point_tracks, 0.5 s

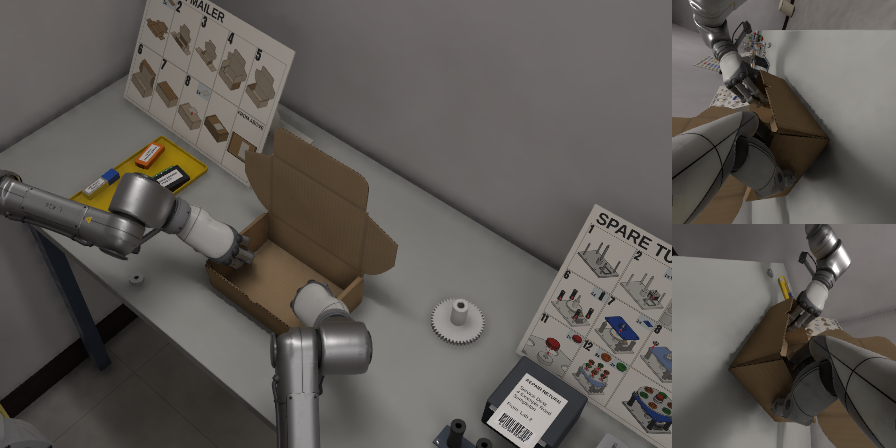R -12 156 1379, 32 15 94, -71 -61 34, 20, tips 16 32 134, 26 69 135, 7 68 135, -11 43 72. L -182 56 1480, 36 18 91, -80 -45 41, 4, tips 16 -37 134, 26 -57 136, 7 -58 136, -11 -47 60. Base. Camera 1202, 0 -65 -76
0: (303.8, 309.7, 1.266)
1: (336.5, 320.3, 1.372)
2: (320.1, 305.2, 1.385)
3: (0.016, 0.032, 0.134)
4: (0.026, 0.069, 0.135)
5: (0.007, 0.068, 0.135)
6: (-0.011, 0.043, 0.072)
10: (204.8, 242.9, 1.370)
11: (233.0, 250.0, 1.485)
12: (242.7, 256.0, 1.475)
13: (0.016, -0.037, 0.134)
14: (0.026, -0.057, 0.136)
15: (0.007, -0.058, 0.136)
16: (-0.011, -0.047, 0.060)
base: (0.000, 0.000, 0.000)

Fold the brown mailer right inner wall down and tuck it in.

0: (304.1, 311.7, 1.269)
1: (333.3, 319.1, 1.377)
2: (325.1, 311.7, 1.384)
3: (0.018, 0.057, 0.125)
4: (0.024, 0.057, 0.131)
5: (0.006, 0.056, 0.130)
6: (-0.011, 0.043, 0.069)
10: (205.7, 244.1, 1.375)
11: (234.3, 251.9, 1.488)
12: (242.3, 256.8, 1.480)
13: (0.013, -0.056, 0.127)
14: (0.023, -0.047, 0.132)
15: (0.006, -0.053, 0.133)
